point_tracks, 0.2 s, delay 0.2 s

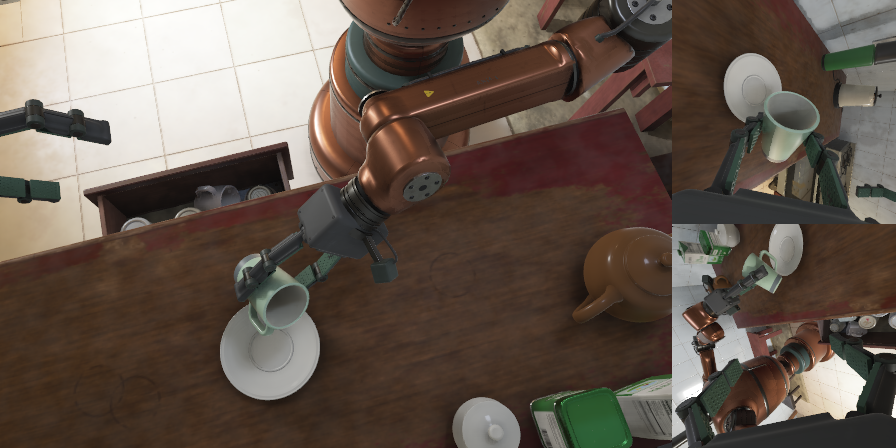R -301 -70 630, 68 7 73, -69 39 61, 138. L -91 90 726, -66 60 46, -68 -22 -70, 63. Camera 1218, 0 -33 -95
0: (-39.6, 147.0, 0.542)
1: (109.9, 131.1, 0.582)
2: (56.8, 192.8, 0.678)
10: (325.5, 237.2, 0.671)
11: (244.1, 284.4, 0.697)
12: (291.0, 292.4, 0.755)

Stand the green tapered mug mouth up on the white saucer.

0: (-39.5, 146.8, 0.542)
1: (110.1, 130.9, 0.582)
2: (56.9, 192.7, 0.678)
10: (319.5, 243.2, 0.670)
11: (242.9, 291.6, 0.702)
12: (288.6, 311.4, 0.736)
